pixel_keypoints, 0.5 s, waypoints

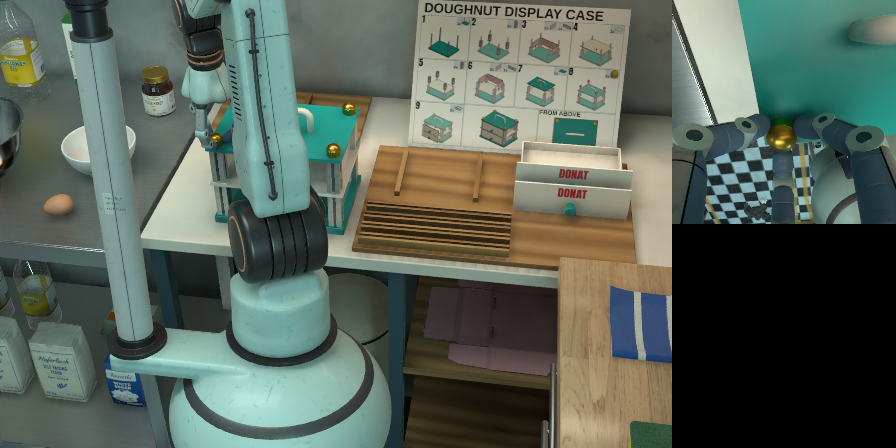R -214 -155 1683, 4 79 61, 67 43 -60, 23, tips 0 -22 145, 16 9 145, -17 9 145. Base. Camera 1088, -3 -79 -61

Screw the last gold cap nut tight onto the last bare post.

R372281500364370491396368507t500496501i508505501m495505501 B500500500
